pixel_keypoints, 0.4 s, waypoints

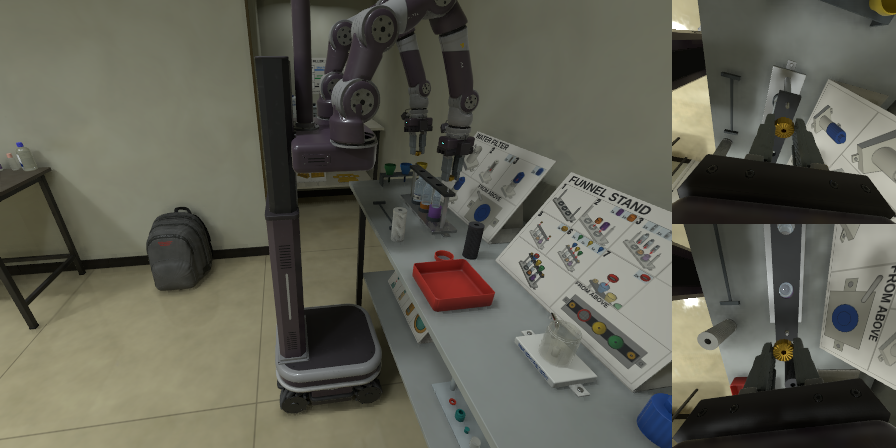R 358 -150 1017, 0 89 46, 95 -14 28, 27. L 317 -284 1264, 4 95 31, 97 -10 20, 27. Base. Camera 533, 0 -89 -46

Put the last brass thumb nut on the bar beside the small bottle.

R619372505607430506618428503 L581343504583390502575392504 B500500500
